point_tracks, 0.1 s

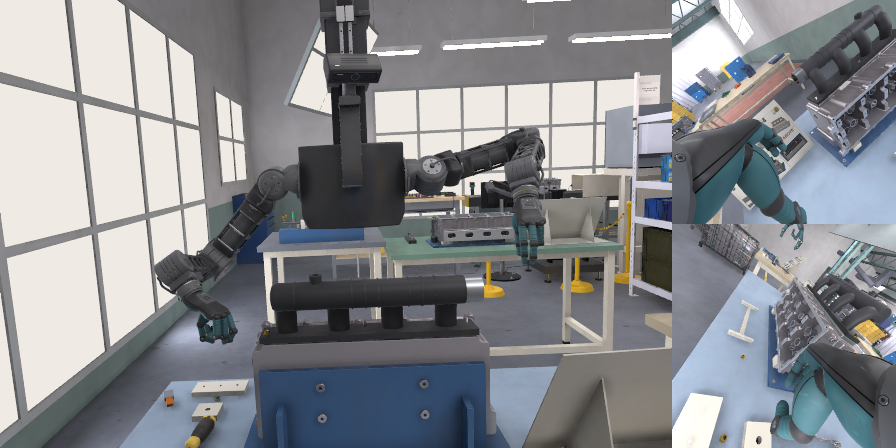R -291 299 1151, 8 100 4, 90 -5 -42, 12, tips 17 28 106, 17 66 108, 6 43 74, -10 40 66. L 453 74 1128, 4 99 12, 18 -13 98, 80, tips 15 1 124, 23 -95 125, 6 -95 126, -10 -40 66. Base. Camera 583, -5 -99 -12
0: (212.6, 296.1, 1.147)
1: (211.8, 344.1, 1.158)
2: (222.1, 344.8, 1.145)
3: (0.017, 0.028, 0.106)
4: (0.017, 0.066, 0.108)
5: (0.006, 0.043, 0.074)
6: (-0.010, 0.040, 0.066)
10: (523.4, 204.0, 1.113)
11: (518.7, 249.7, 1.177)
12: (527.5, 257.8, 1.079)
13: (0.015, 0.001, 0.124)
14: (0.023, -0.095, 0.125)
15: (0.006, -0.095, 0.126)
16: (-0.010, -0.040, 0.066)
base: (0.000, 0.000, 0.000)

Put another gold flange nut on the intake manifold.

0: (209.0, 311.3, 1.180)
1: (206.5, 359.1, 1.181)
2: (217.7, 359.2, 1.172)
10: (523.4, 204.0, 1.113)
11: (518.7, 249.8, 1.176)
12: (527.6, 257.8, 1.079)
15: (0.006, -0.095, 0.125)
